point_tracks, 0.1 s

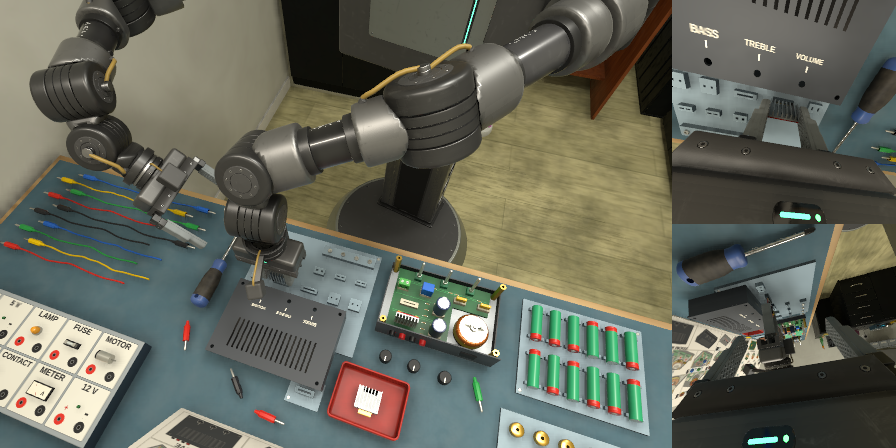R -217 -17 694, 74 54 41, 32 -81 49, 110. L -110 97 729, 2 52 85, -95 -26 18, 39. Base. Camera 719, -2 -53 -85
0: (152.0, 174.2, 0.644)
1: (196.3, 243.8, 0.662)
2: (230.4, 185.9, 0.725)
10: (266.4, 243.8, 0.627)
11: (262.7, 269.8, 0.734)
12: (291.4, 278.6, 0.724)
base: (0.000, 0.000, 0.000)

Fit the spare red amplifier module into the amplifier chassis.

0: (152.0, 174.3, 0.644)
1: (196.3, 243.9, 0.662)
2: (230.4, 186.0, 0.725)
10: (265.9, 242.7, 0.624)
11: (264.6, 269.7, 0.730)
12: (288.6, 277.1, 0.722)
